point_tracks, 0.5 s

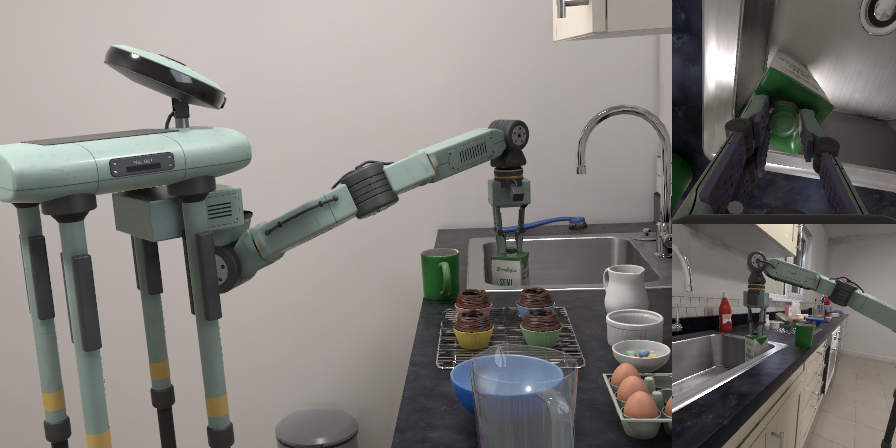R 389 47 1849, 6 98 18, 100 -7 3, 25. Camera 485, -7 -98 -18
0: (507.9, 190.9, 1.827)
1: (499.0, 244.6, 1.848)
2: (519.1, 243.3, 1.850)

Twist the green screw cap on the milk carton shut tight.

0: (507.8, 191.3, 1.827)
1: (493.7, 245.5, 1.848)
2: (524.8, 243.1, 1.851)
